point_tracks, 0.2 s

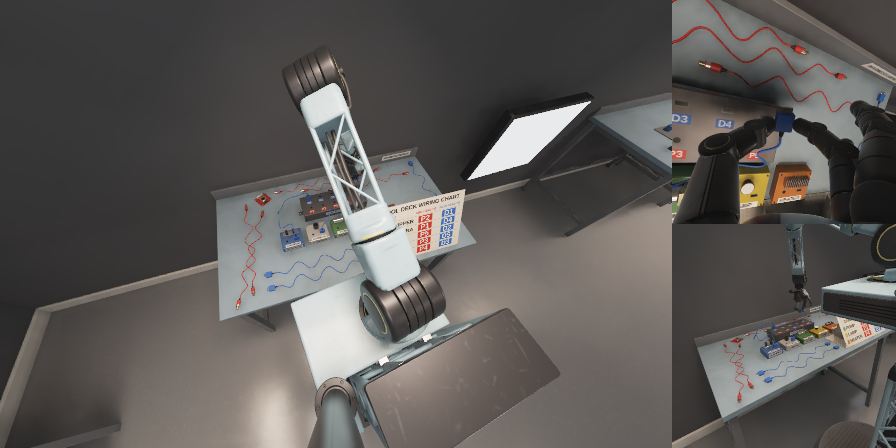R 106 -261 1214, 19 18 96, 82 -56 -5, 22, tips 0 -23 176, 30 95 176, 0 22 178, -30 95 177. Camera 1894, 0 -53 -85
0: (351.9, 165.3, 1.098)
1: (351.3, 177.1, 1.215)
2: (357.7, 172.6, 1.213)
3: (0.000, -0.023, 0.176)
4: (0.030, 0.095, 0.176)
5: (0.000, 0.022, 0.178)
6: (-0.030, 0.095, 0.177)

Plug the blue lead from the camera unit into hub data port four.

0: (352.5, 164.8, 1.106)
1: (353.1, 176.2, 1.222)
2: (357.6, 173.9, 1.219)
3: (0.000, -0.014, 0.173)
4: (0.030, 0.094, 0.176)
5: (0.000, 0.010, 0.173)
6: (-0.030, 0.094, 0.177)
